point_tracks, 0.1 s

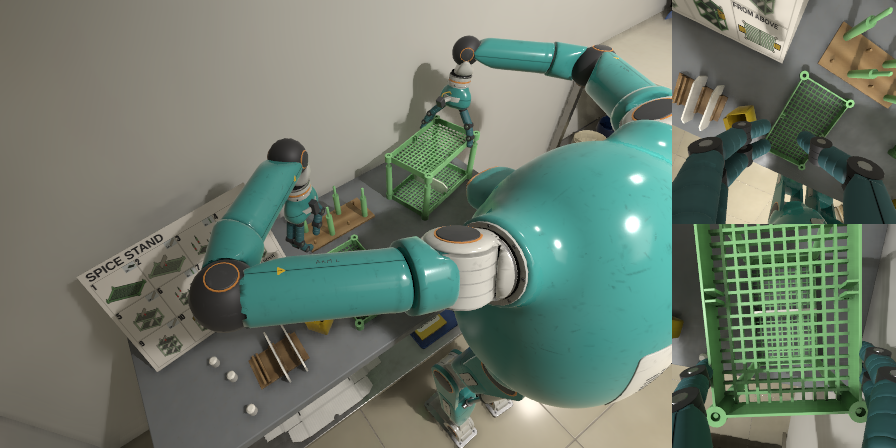R 333 -271 1118, -3 76 65, -70 -48 53, 126, tips 0 -78 143, 12 78 144, -12 79 143. L -59 30 863, 13 65 75, 51 -69 51, 26, tips 0 22 145, 12 -21 147, -12 -21 147. Base. Camera 883, -12 -64 -76
0: (455.2, 93.4, 1.040)
1: (467.3, 141.7, 1.079)
2: (425.7, 124.5, 1.157)
3: (0.000, -0.078, 0.143)
4: (0.012, 0.078, 0.144)
5: (-0.012, 0.079, 0.143)
10: (299.2, 200.0, 0.772)
11: (315.0, 228.9, 0.875)
12: (304.0, 243.1, 0.851)
13: (0.000, 0.022, 0.145)
14: (0.012, -0.021, 0.147)
15: (-0.012, -0.021, 0.147)
base: (0.000, 0.000, 0.000)

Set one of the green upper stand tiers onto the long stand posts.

0: (455.0, 95.4, 1.045)
1: (466.8, 143.2, 1.084)
2: (425.7, 126.2, 1.161)
3: (0.000, -0.044, 0.151)
4: (0.012, 0.050, 0.152)
5: (-0.012, 0.051, 0.151)
10: (299.2, 200.0, 0.772)
11: (315.0, 228.9, 0.874)
12: (304.0, 243.1, 0.851)
